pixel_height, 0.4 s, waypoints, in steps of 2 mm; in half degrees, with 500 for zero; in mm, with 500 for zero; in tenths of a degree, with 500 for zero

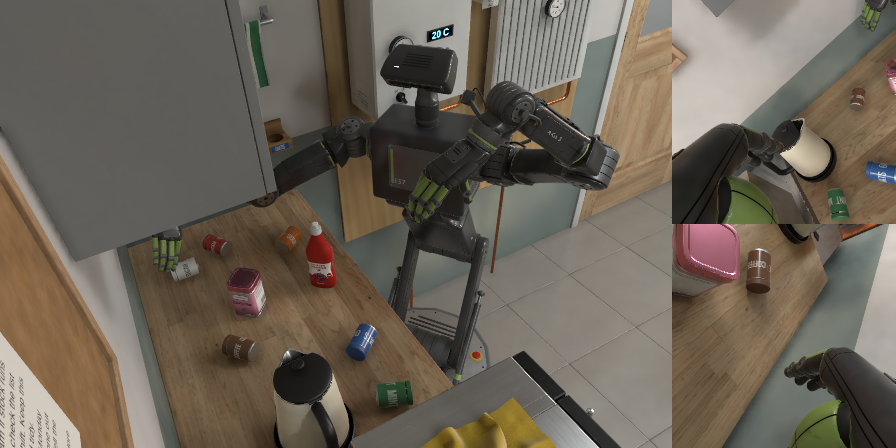R -544 897 1051, -46 89 -6, 44 17 -88, 96, tips 15 -12 123, 21 106 124, 4 106 125, -13 107 122, -28 104 102. L 144 615 803, -6 100 -1, 94 7 33, 96, tips 15 12 123, 21 -106 124, 4 -106 125, -13 -107 122, -28 -104 102. Base. Camera 2002, -6 62 78, 100 9 0

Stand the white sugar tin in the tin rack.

R169253531508505488496t500507501i500494501m500495500r500493500l500497501 L440204693500500500500 B500500500
